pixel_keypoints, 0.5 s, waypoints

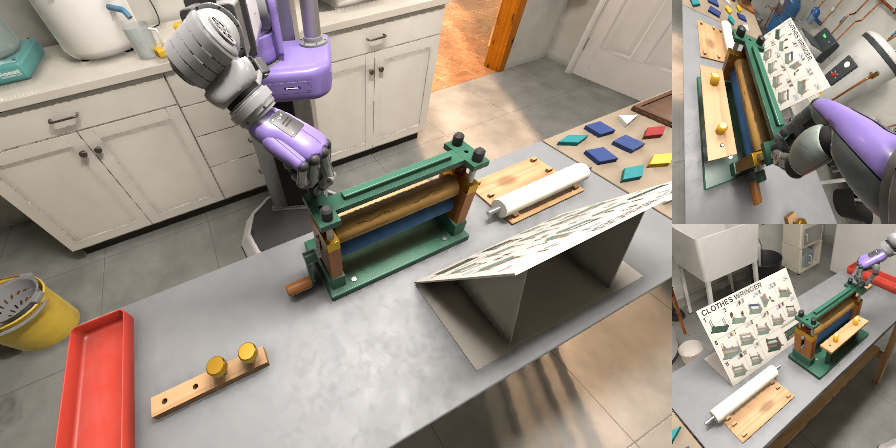R -39 -67 501, 8 65 76, 93 22 -28, 10, tips 15 35 122, 23 59 122, 5 61 123, -8 29 63, -17 31 56. Base. Camera 586, -7 -65 -76

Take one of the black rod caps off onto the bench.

R460315454467421459478424465t502513496i499494498m500490495r499500499l500500501
